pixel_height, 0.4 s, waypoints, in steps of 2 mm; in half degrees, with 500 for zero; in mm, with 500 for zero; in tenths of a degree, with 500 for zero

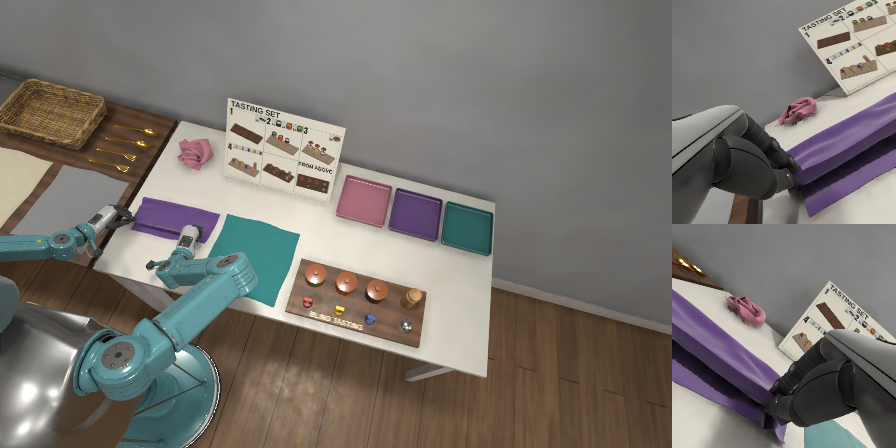R -372 1200 549, 2 88 47, 20 -46 86, 0, tips 15 41 124, 21 49 125, 3 44 124. L -601 1201 601, 43 83 36, -20 47 -86, 0, tips 12 -46 123, 21 -49 125, 3 -50 126. Base. Camera 2051, 9 89 46, 100 -10 0

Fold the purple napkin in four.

R194237424t503527488i498482492m502493496 L128222423t506476488i497520491m502510494 B500500500
